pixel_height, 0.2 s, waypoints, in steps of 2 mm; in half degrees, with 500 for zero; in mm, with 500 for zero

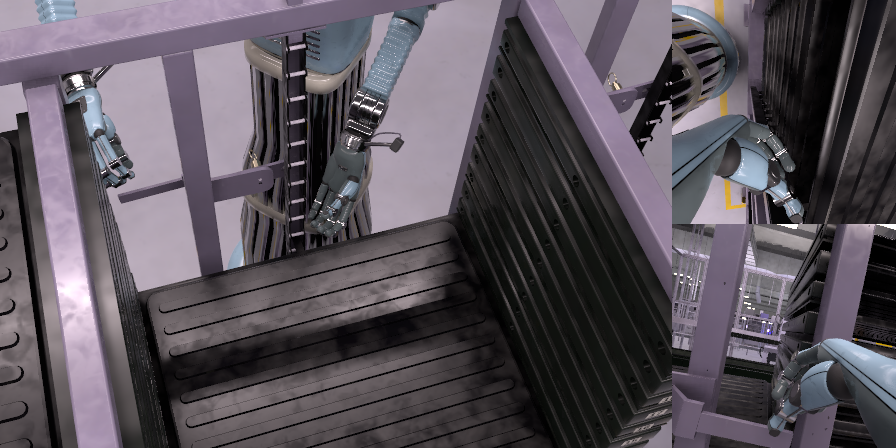R -337 1399 991, 53 80 -29, 6 -38 -92, 24, tips 16 70 126, 25 110 127, 6 111 127, -11 111 122, -27 114 106. L 36 1606 1015, -49 -5 -87, 1 -100 5, 40, tips 16 -60 127, 25 -117 127, 6 -117 127, -12 -117 123, -28 -120 106. Camera 2614, 3 85 53, 100 -3 0

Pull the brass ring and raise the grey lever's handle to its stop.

R124167608500500500496t500501500i500499500m500499500r500500500l500500500 L321205509492509514499t499500500i500500500m500500499r500500500l500500500
